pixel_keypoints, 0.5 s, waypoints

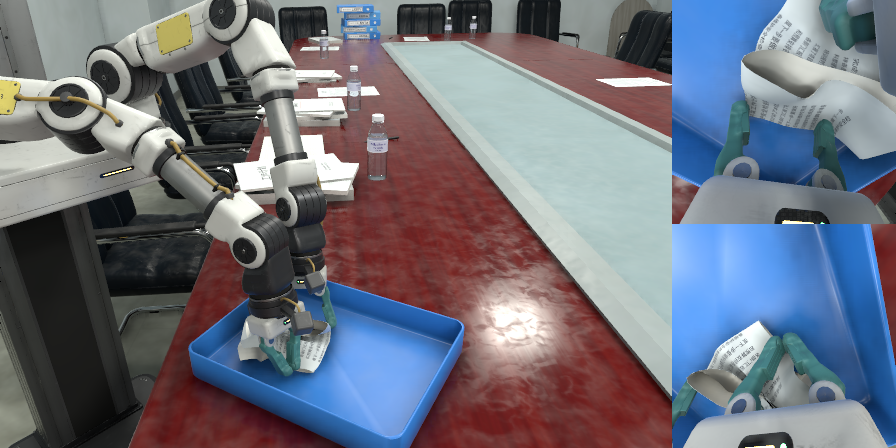R -70 206 756, 18 94 28, -66 32 -68, 0. L -51 159 849, 2 97 24, -100 1 1, 72. Camera 535, -2 -90 -44

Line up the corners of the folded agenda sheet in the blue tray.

R423626450458701496445718499 L466495481435604465491611448
